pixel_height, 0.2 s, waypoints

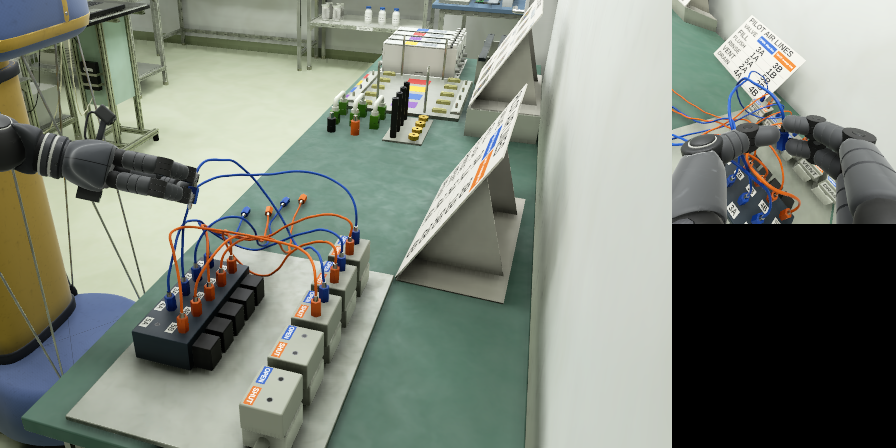R -198 392 791, 95 30 13, 26 -48 -84, 4, tips 0 -16 159, 15 8 161, -15 13 160. Camera 622, 1 49 87, 100 -2 0

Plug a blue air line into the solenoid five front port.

R145234197554510483496t500504498i500497499m500497499
